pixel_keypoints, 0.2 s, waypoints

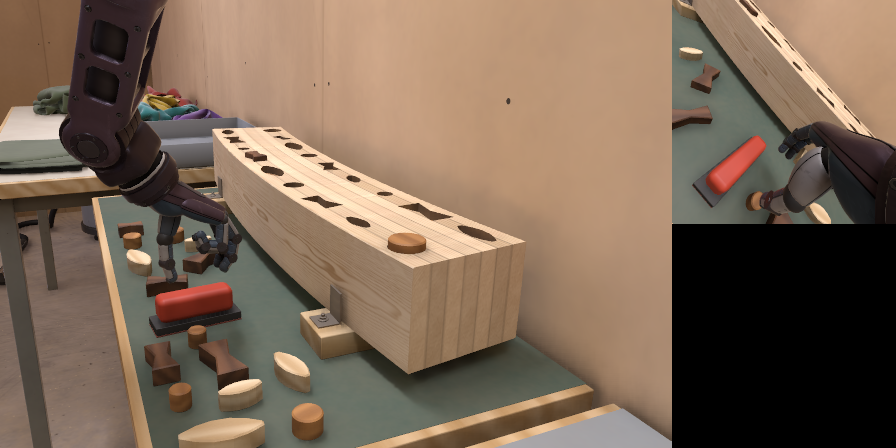R -165 51 726, -1 95 31, 79 -18 58, 51, tips 13 8 105, 20 71 105, 6 71 105, -8 34 56, -18 33 50. Base. Camera 1126, 1 -95 -31

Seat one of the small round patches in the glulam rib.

R352464490328623486387598492t500500500i500500500m500500500r500500500l500500500 B500500500
